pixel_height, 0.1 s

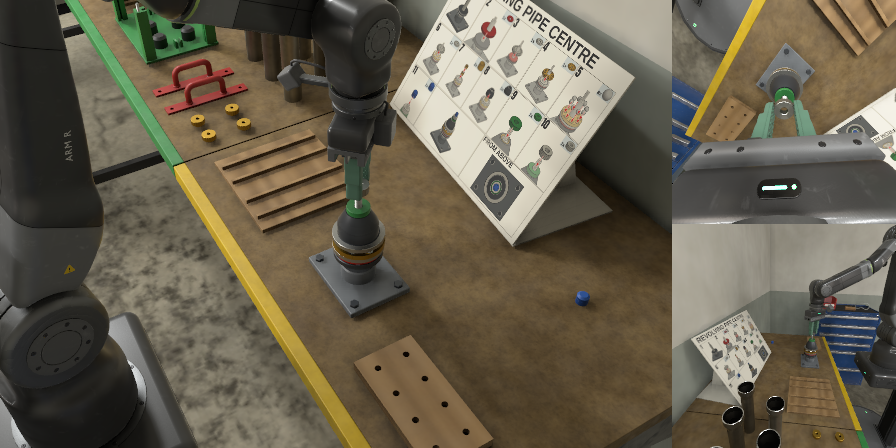R 17 622 727, 0 100 0, 28 0 96, 27. Base. Camera 809, -1 69 72, 100 2 0

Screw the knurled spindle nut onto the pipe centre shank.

R357182185500500500490 B500500500
